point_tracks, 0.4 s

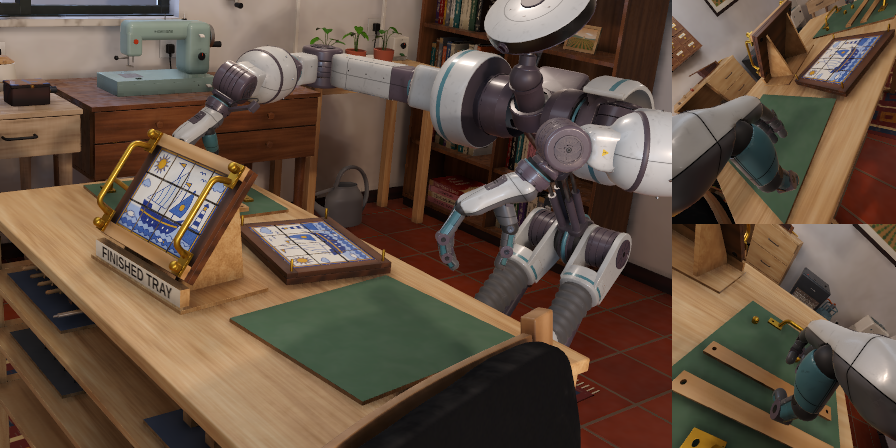R -343 -109 2204, -8 94 33, -83 12 -55, 30, tips 24 21 139, 25 89 135, 8 55 93. L 250 60 1648, -8 94 32, 100 6 6, 66, tips 21 -15 153, 30 -101 155, 5 -101 154. Base. Camera 693, 8 -94 -32
0: (192.7, 128.0, 2.165)
1: (200.8, 176.1, 2.218)
2: (181.6, 178.1, 2.190)
3: (0.024, 0.021, 0.139)
4: (0.025, 0.089, 0.135)
5: (0.008, 0.055, 0.093)
10: (484.1, 192.6, 1.609)
11: (499.0, 258.2, 1.651)
12: (451.5, 255.3, 1.645)
13: (0.021, -0.015, 0.153)
14: (0.030, -0.101, 0.155)
15: (0.005, -0.101, 0.154)
base: (0.000, 0.000, 0.000)

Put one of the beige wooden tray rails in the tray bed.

0: (192.6, 132.8, 2.170)
1: (199.6, 180.9, 2.221)
2: (182.6, 182.6, 2.196)
3: (0.024, 0.025, 0.133)
4: (0.024, 0.088, 0.135)
10: (484.0, 192.7, 1.609)
11: (498.9, 258.4, 1.651)
12: (451.4, 255.5, 1.645)
15: (0.006, -0.100, 0.154)
base: (0.000, 0.000, 0.001)
